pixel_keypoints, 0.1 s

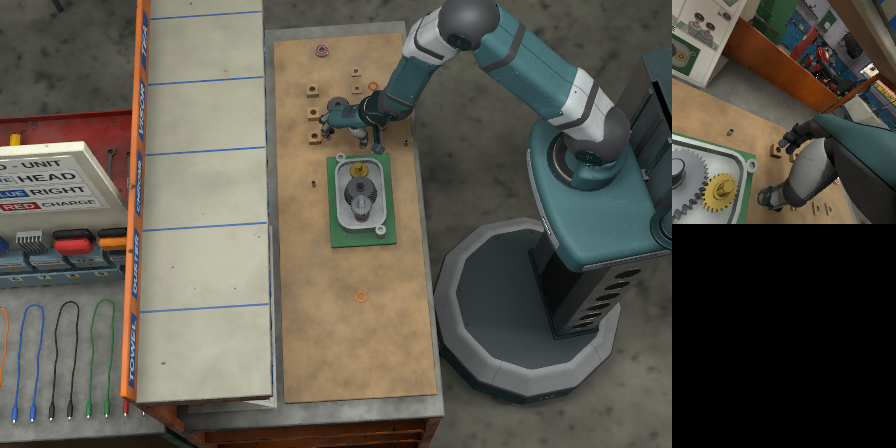R 22 -195 1917, 5 38 93, -92 -34 18, 64, tips 15 7 125, 24 86 126, 7 86 125. Camera 1827, -4 -37 -93

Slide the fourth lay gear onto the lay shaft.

R503308522521357521489336522t500500500i500500500m500500500
